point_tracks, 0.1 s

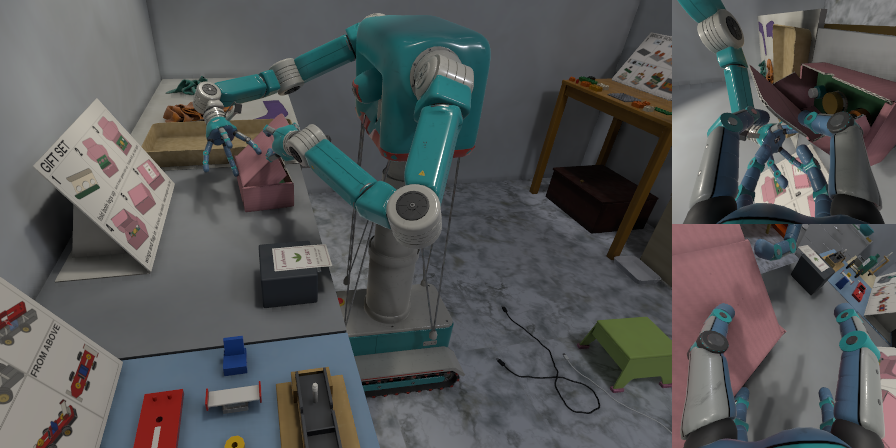R -277 -173 1154, 42 86 -30, -90 35 -24, 126, tips 0 -72 123, 73 0 123, 0 73 123, -73 0 123. L -148 -211 1106, -42 -20 89, 69 57 45, 46, tips 0 30 123, 30 0 123, 0 -30 123, -30 0 123. Base. Camera 1365, 3 -84 -54
0: (216.8, 123.4, 1.190)
1: (257.5, 150.1, 1.172)
2: (205.1, 167.4, 1.136)
3: (0.000, -0.072, 0.123)
4: (0.073, 0.000, 0.123)
5: (0.000, 0.073, 0.123)
6: (-0.073, 0.000, 0.123)
10: (292.8, 142.7, 0.999)
11: (286.8, 149.2, 1.121)
12: (267.6, 132.4, 1.091)
13: (0.000, 0.030, 0.123)
14: (0.030, 0.000, 0.123)
15: (0.000, -0.030, 0.123)
16: (-0.030, 0.000, 0.123)
base: (0.000, 0.000, 0.000)

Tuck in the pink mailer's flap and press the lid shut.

0: (216.9, 123.6, 1.191)
1: (257.6, 150.2, 1.172)
2: (205.3, 167.6, 1.137)
3: (0.000, -0.073, 0.124)
10: (289.9, 138.5, 1.010)
11: (284.5, 147.1, 1.131)
12: (267.8, 127.4, 1.104)
